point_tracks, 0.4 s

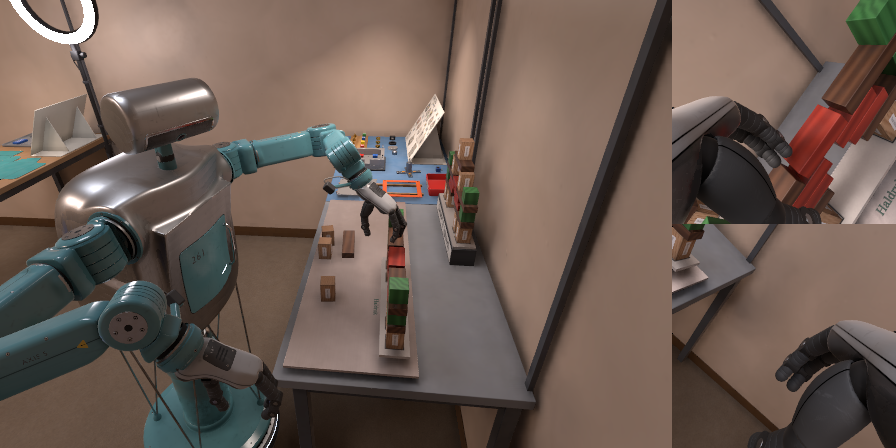R -138 273 579, 3 86 51, 100 1 -8, 53, tips 15 13 124, 21 81 125, 4 81 125. L 114 26 977, 4 86 51, -91 -18 38, 54, tips 15 -12 124, 21 -81 125, 4 -81 125. Base. Camera 729, -3 -86 -51
0: (230.3, 348.3, 0.518)
1: (220.6, 402.3, 0.582)
2: (267.7, 404.4, 0.576)
3: (0.015, 0.013, 0.124)
4: (0.021, 0.081, 0.125)
5: (0.004, 0.081, 0.125)
10: (380.5, 190.9, 0.915)
11: (366.1, 230.5, 0.991)
12: (393.5, 236.1, 0.963)
13: (0.015, -0.012, 0.124)
14: (0.021, -0.081, 0.125)
15: (0.004, -0.081, 0.125)
base: (0.000, 0.000, 0.000)

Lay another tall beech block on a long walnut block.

0: (230.5, 348.5, 0.518)
1: (220.7, 402.4, 0.582)
2: (267.8, 404.6, 0.576)
4: (0.021, 0.080, 0.125)
5: (0.005, 0.080, 0.125)
10: (359.4, 189.6, 0.985)
11: (349.9, 224.5, 1.070)
12: (369.2, 234.3, 1.022)
